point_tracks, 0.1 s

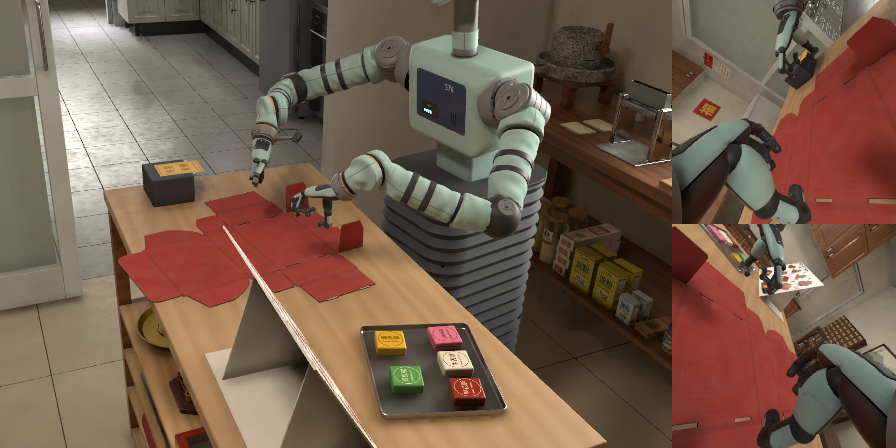R -193 -93 1867, -20 95 24, -9 22 -97, 29, tips 13 11 91, 13 67 92, 5 36 62. L -63 -4 1706, -32 86 40, 90 41 -18, 28, tips 13 -11 91, 13 -68 91, 5 -36 63. Base. Camera 877, 5 -89 -46
0: (264.9, 137.0, 1.838)
1: (258.1, 183.2, 1.890)
2: (254.3, 186.7, 1.843)
3: (0.013, 0.011, 0.091)
4: (0.013, 0.067, 0.092)
5: (0.005, 0.036, 0.062)
10: (323.3, 173.6, 1.658)
11: (316.3, 225.7, 1.702)
12: (297.1, 216.8, 1.710)
13: (0.013, -0.011, 0.091)
14: (0.013, -0.068, 0.091)
15: (0.005, -0.036, 0.063)
base: (0.000, 0.000, 0.000)

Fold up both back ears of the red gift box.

0: (244.1, 137.2, 1.840)
1: (237.7, 183.4, 1.892)
2: (233.4, 186.8, 1.845)
3: (0.013, 0.010, 0.090)
4: (0.013, 0.068, 0.092)
10: (314.6, 183.7, 1.618)
11: (307.5, 236.9, 1.660)
12: (288.0, 227.8, 1.669)
14: (0.013, -0.067, 0.091)
15: (0.005, -0.037, 0.063)
